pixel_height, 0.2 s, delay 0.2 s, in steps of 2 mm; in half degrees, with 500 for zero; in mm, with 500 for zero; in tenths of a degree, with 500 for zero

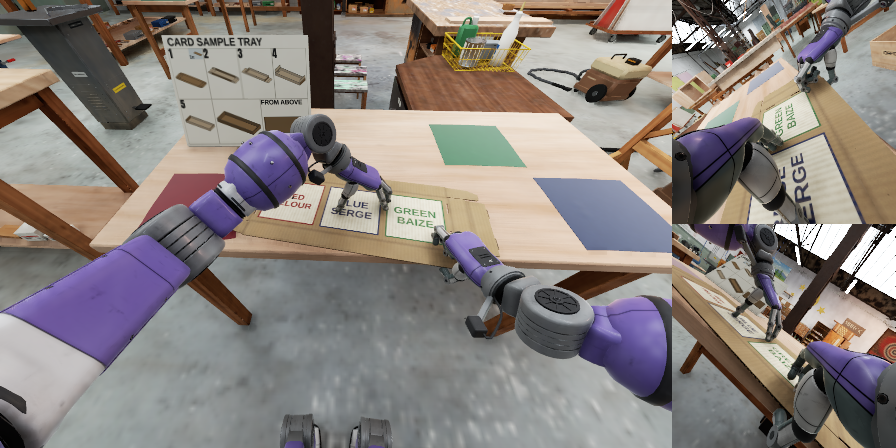R 227 439 255, -10 90 43, -20 -44 88, 29, tips 16 16 107, 16 77 107, 6 44 74, -10 40 66. L 67 419 387, 3 100 1, -100 3 -6, 96, tips 15 13 123, 21 -106 124, 4 -106 125, -13 -107 122. Base. Camera 1274, 0 78 62, 100 0 0

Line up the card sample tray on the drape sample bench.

R436253417500500500499t500500500i500500500m500500500r500500500 L361208424499499503500t500498500i500500500m498501502 B500500500
